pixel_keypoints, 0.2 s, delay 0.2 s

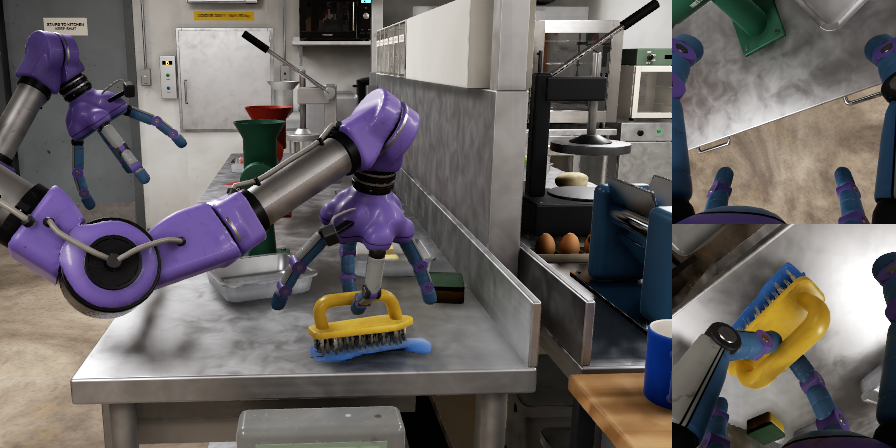R 28 112 1070, -12 91 41, -26 -42 87, 18, tips 0 -17 177, 116 0 177, 1 21 176, -121 0 175. L -411 -109 1456, 49 80 35, 39 15 -91, 195, tips 0 110 179, 110 0 179, 0 -110 179, -110 0 179. Camera 1308, 0 -98 -22

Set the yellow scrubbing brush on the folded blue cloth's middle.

R529502500520616505515603495t500499500i501500500m500500500r500500500
